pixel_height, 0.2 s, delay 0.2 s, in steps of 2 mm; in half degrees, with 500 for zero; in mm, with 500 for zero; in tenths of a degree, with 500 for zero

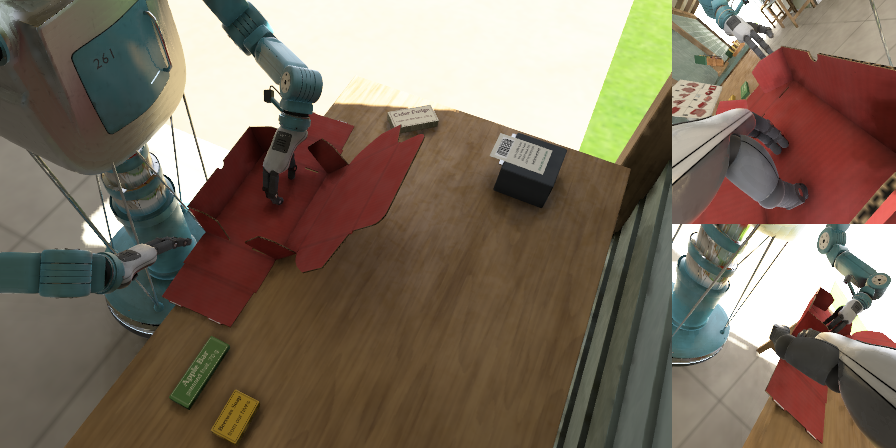R -340 864 473, 10 99 -8, 44 3 90, 48, tips 62 85 76, 27 143 97, 5 153 102. L -117 892 741, 6 100 -4, 42 1 91, 55, tips 14 -13 124, 21 -83 125, 4 -84 125. Base. Camera 1689, 0 81 58, 100 0 0

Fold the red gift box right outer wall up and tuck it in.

R138288407511517507501t500500500i500500500m499500500 L283185396500500500502t500502500i500499500m500500500 B500500500
